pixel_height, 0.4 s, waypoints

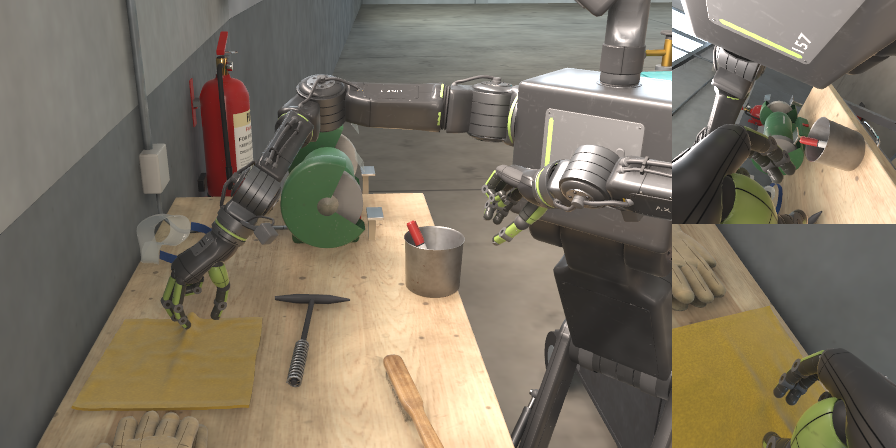R -228 579 1021, -3 100 3, -91 -2 -41, 34, tips 15 24 124, 24 73 125, 6 74 125, -10 40 66, -21 39 60. L 242 430 1024, -48 82 31, -3 33 -94, 34, tips 16 -22 125, 24 -71 126, 6 -71 125, -10 -40 66, -22 -39 60. Camera 648, -1 38 92, 100 2 0

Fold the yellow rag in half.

R235289082506456502502t500498500i500500500m500499500r499500500l501500500 L496225218500500500501t500500500i500499500m500500500r500500500l500500500
